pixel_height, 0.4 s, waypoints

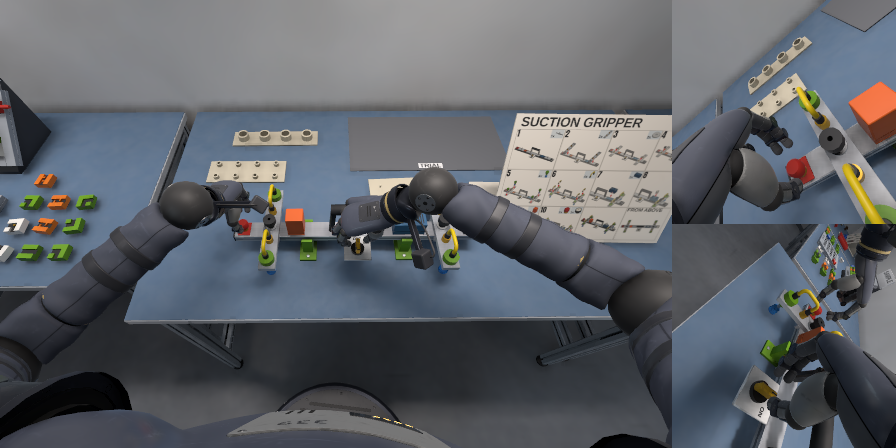R 45 577 338, 0 97 22, -100 0 0, 24, tips 15 27 125, 23 66 125, 6 66 125, -10 40 66, -22 39 60. L -209 580 393, 1 100 2, 1 2 -100, 38, tips 15 -20 124, 24 -74 126, 6 -73 125, -10 -40 66, -21 -39 59. Base. Head 6 57. Camera 690, 0 84 55, 100 0 0

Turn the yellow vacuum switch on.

R357244093500500500491t500505499i500498499m500498499r499500500l500500501 L241217109500501500500t500501500m500501500r500500500l500500500 B500500500 E500500
